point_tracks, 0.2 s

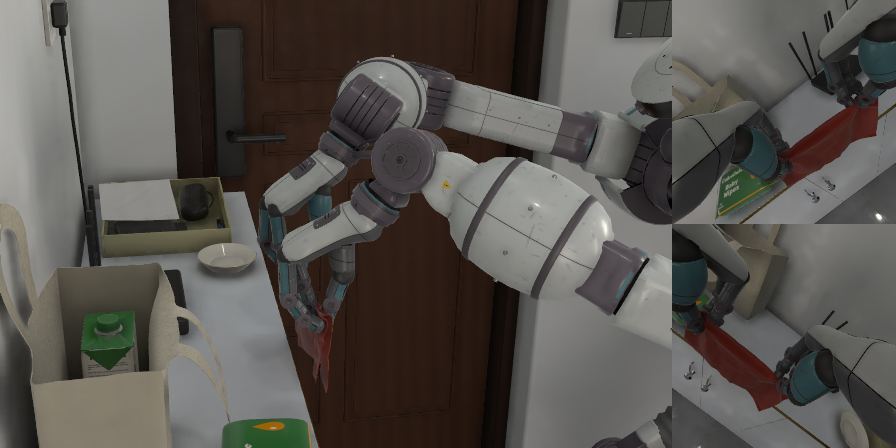R -59 58 1423, -1 93 37, -95 11 -30, 0, tips 23 54 150, 35 67 155, 6 63 152. L -26 120 1265, -1 93 38, 100 -1 5, 0, tips 21 -46 154, 30 -63 155, 6 -58 154. Camera 1679, 1 -93 -37
0: (295.2, 186.1, 1.378)
1: (302.1, 260.5, 1.426)
2: (289.3, 262.1, 1.420)
3: (0.023, 0.054, 0.150)
4: (0.035, 0.067, 0.155)
5: (0.006, 0.063, 0.152)
10: (315.7, 230.0, 1.220)
11: (323.2, 312.6, 1.265)
12: (308.2, 312.9, 1.265)
13: (0.021, -0.046, 0.154)
14: (0.030, -0.063, 0.155)
15: (0.006, -0.058, 0.154)

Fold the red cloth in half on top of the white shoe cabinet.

0: (287.7, 195.2, 1.380)
1: (297.0, 268.7, 1.428)
2: (284.2, 270.7, 1.423)
3: (0.026, 0.078, 0.139)
4: (0.029, 0.047, 0.145)
5: (0.007, 0.058, 0.149)
10: (307.6, 239.5, 1.224)
11: (317.4, 321.5, 1.269)
12: (302.5, 322.0, 1.268)
13: (0.025, -0.083, 0.137)
14: (0.028, -0.038, 0.143)
15: (0.007, -0.050, 0.149)
